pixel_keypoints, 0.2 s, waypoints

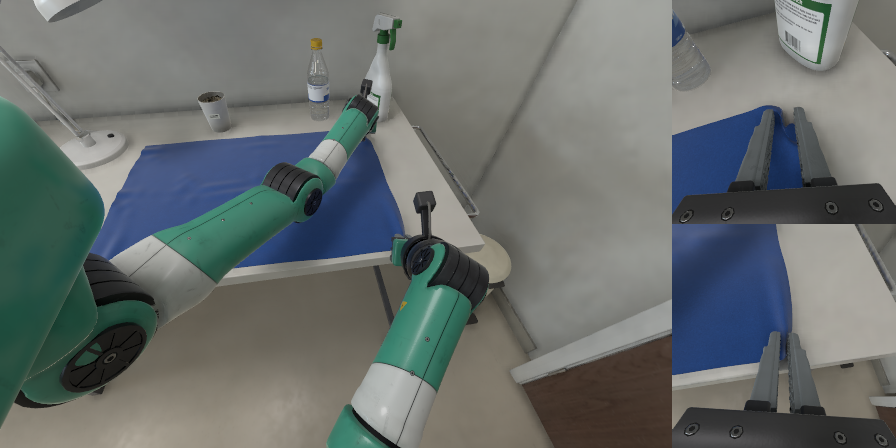R 134 31 532, 5 -12 99, 100 6 -4, 8. L 72 -280 793, 9 -21 97, 99 9 -7, 22. Base. Head 80 50. Camera 553, 0 -64 -77

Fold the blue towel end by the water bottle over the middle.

R578544504558524503569525504 L521352503527362503516360502 B500500500
